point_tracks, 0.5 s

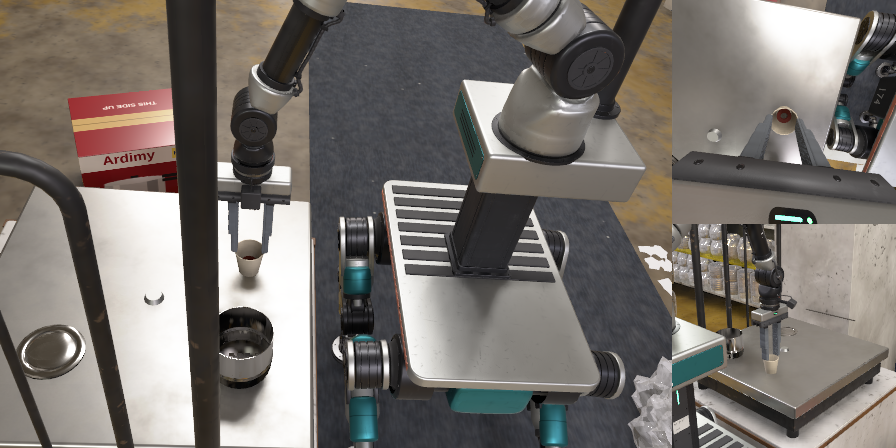R -156 36 1129, -12 73 68, 99 6 11, 43. Camera 1025, 12 -73 -67
0: (250.8, 192.2, 1.048)
1: (231.3, 241.8, 1.126)
2: (266.2, 243.7, 1.133)

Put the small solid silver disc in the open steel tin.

0: (244.2, 190.5, 1.038)
1: (223.5, 240.6, 1.115)
2: (261.7, 242.7, 1.123)
